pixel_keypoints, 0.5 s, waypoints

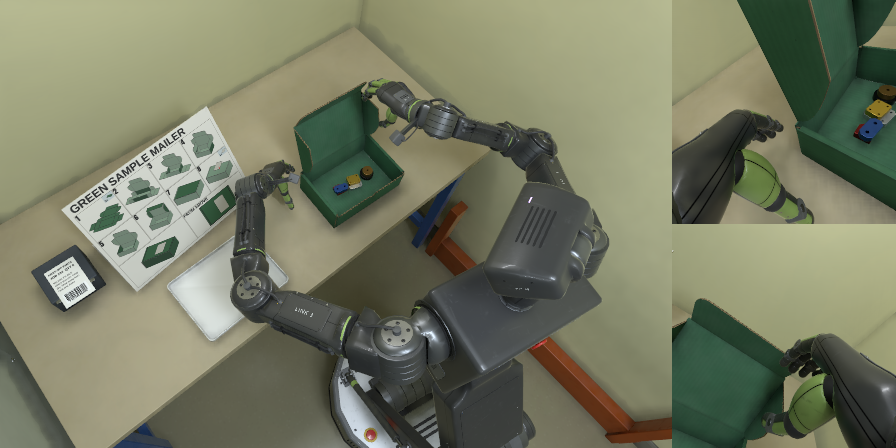R 100 -291 1255, -35 9 93, -51 -86 -11, 61, tips 15 9 125, 21 85 125, 4 85 125, -13 86 121, -27 88 109. L -130 -104 1401, 34 40 85, 6 90 -44, 96, tips 15 12 123, 21 -106 124, 4 -106 126, -12 -107 122, -29 -104 102. Base. Camera 1280, 8 -44 -89

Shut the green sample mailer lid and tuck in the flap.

R486263446483320449464273454t500500500i500500500m500500500r500500500l500500500 L444414503462472503462419503t500500500i500501500m500500500r500500500l500500500 B500500500
